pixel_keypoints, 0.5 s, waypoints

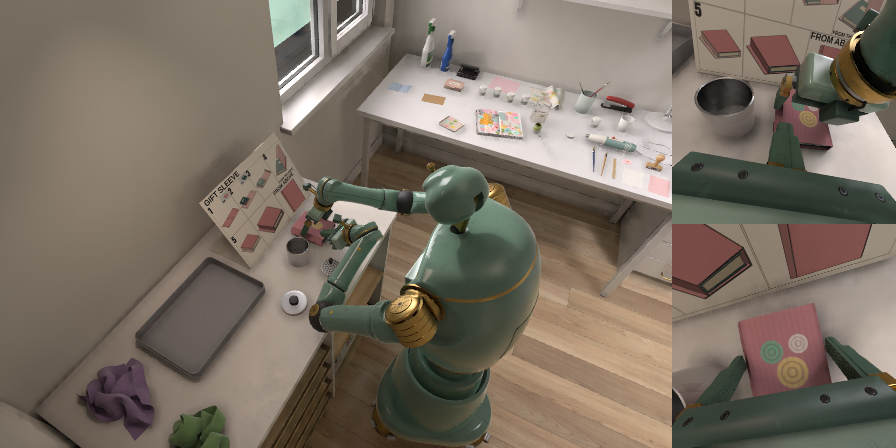R -92 -1 1531, -34 56 76, 47 -60 65, 110. L -41 33 1434, -69 -1 72, 56 -63 54, 0. Base. Camera 1187, 0 -66 -76

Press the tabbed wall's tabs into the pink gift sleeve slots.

R483476500466519508483484501 L509518538487513534484517534
